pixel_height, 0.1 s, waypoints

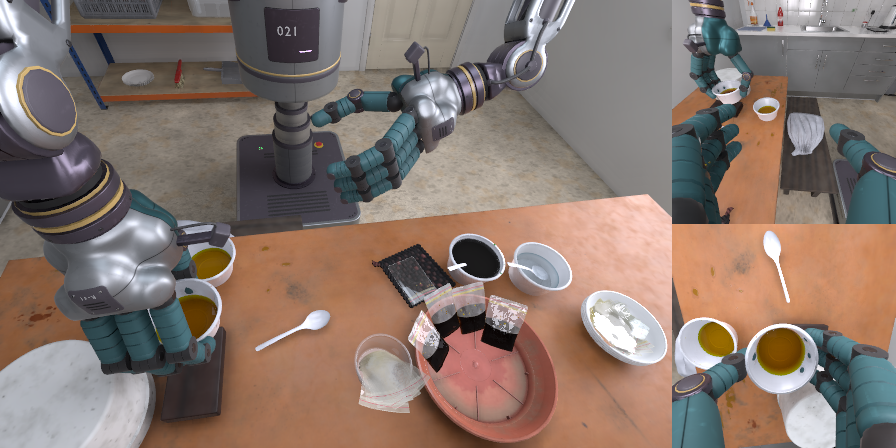R -201 496 194, 11 99 -6, 16 -8 -98, 91, tips 0 -64 231, 37 44 235, 0 55 235, -37 41 234. L 26 395 494, -89 39 -23, -25 0 97, 160, tips 0 95 232, 37 -92 235, 0 -93 235, -37 -92 235. Camera 625, 6 79 62, 100 -7 0

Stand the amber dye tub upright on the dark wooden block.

R183340105497502500486t500507499i500496499m500497500r500498500 L334145231500501500501t500500500i500500500m500499500r500500500
